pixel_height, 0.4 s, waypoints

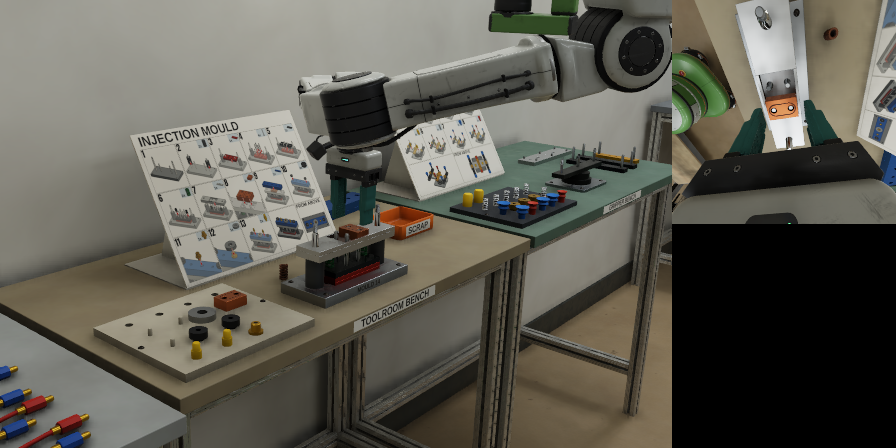R 38 439 1476, 0 100 0, -76 0 65, 55. Base. Camera 570, 1 30 96, 100 -2 0

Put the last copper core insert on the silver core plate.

R310214134500454500500 B500500500
